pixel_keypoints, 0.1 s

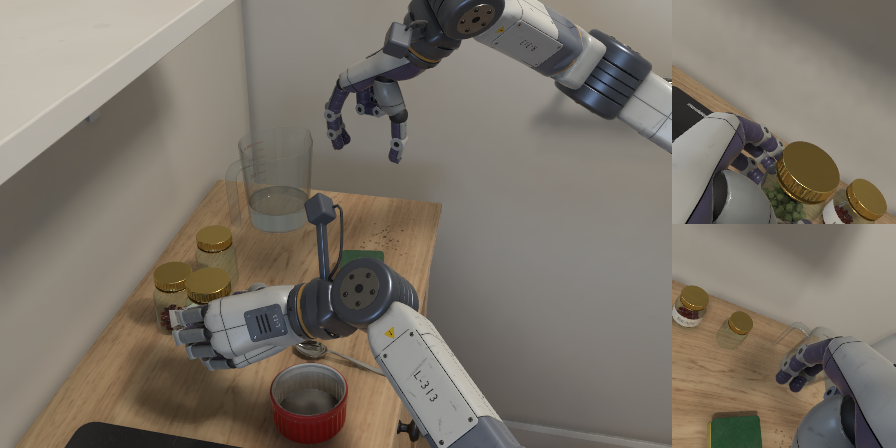R 39 -99 913, 1 85 52, -83 -29 48, 63, tips 15 8 124, 24 85 125, 6 86 125, -10 41 66, -22 39 60. L -143 99 862, -46 4 89, 85 -28 45, 51, tips 16 -14 125, 20 -81 125, 4 -80 125, -12 -75 121, -28 -75 109. Camera 656, 0 -85 -53

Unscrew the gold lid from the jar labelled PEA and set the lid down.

R521273488542427487498399491t500509500i500496500m500494499r500500499l500500500 L480615520447600510408628513t503456485i500527494m501516496r500505499l500500500
